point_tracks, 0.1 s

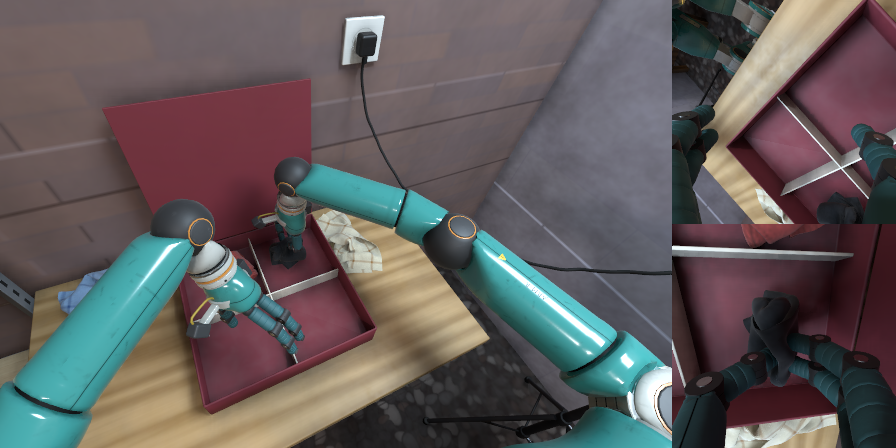R -115 40 793, -16 54 83, -47 -78 42, 4, tips 0 -11 144, 12 10 145, -12 10 145. L -125 178 549, 27 74 62, -88 -8 47, 120, tips 0 70 145, 12 -68 146, -12 -68 146. Base. Camera 1447, 8 -65 -75
0: (290.0, 211.3, 0.694)
1: (289.7, 243.4, 0.788)
2: (285.7, 235.6, 0.798)
3: (0.000, -0.011, 0.144)
4: (0.012, 0.010, 0.145)
5: (-0.012, 0.010, 0.145)
10: (226.6, 284.6, 0.475)
11: (230.0, 319.8, 0.582)
12: (294.5, 339.5, 0.516)
13: (0.000, 0.070, 0.145)
14: (0.012, -0.068, 0.146)
15: (-0.012, -0.068, 0.146)
base: (0.000, 0.000, 0.000)

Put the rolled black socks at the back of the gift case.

0: (288.1, 212.4, 0.700)
1: (287.0, 241.8, 0.798)
2: (283.5, 235.2, 0.805)
3: (0.000, -0.004, 0.141)
4: (0.012, 0.006, 0.143)
5: (-0.012, 0.005, 0.143)
10: (226.6, 284.7, 0.475)
11: (230.1, 319.9, 0.582)
12: (294.4, 339.5, 0.516)
13: (0.000, 0.069, 0.145)
14: (0.012, -0.067, 0.147)
15: (-0.012, -0.067, 0.147)
